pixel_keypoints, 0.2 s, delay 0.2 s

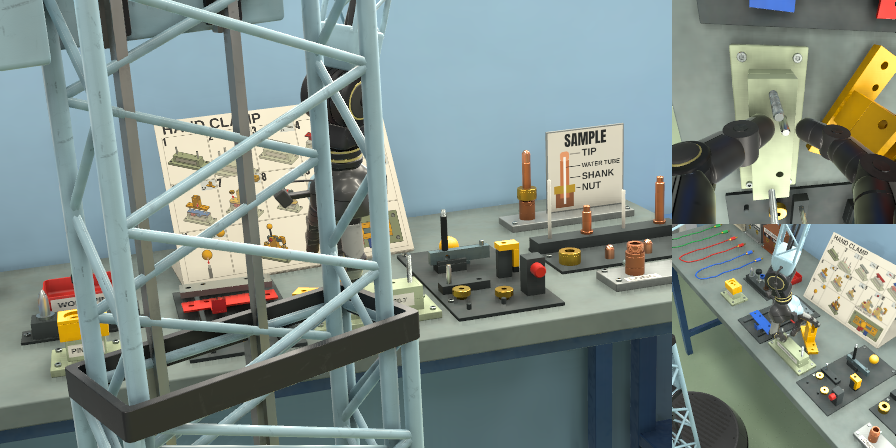R 16 73 1592, 4 91 41, -23 -39 89, 18, tips 0 -20 175, 30 105 172, 0 21 177, -30 111 167. Camera 585, -7 -96 -28

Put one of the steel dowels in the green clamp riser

R507419498514541492507524497t500494500i500518487m500503501r500512491
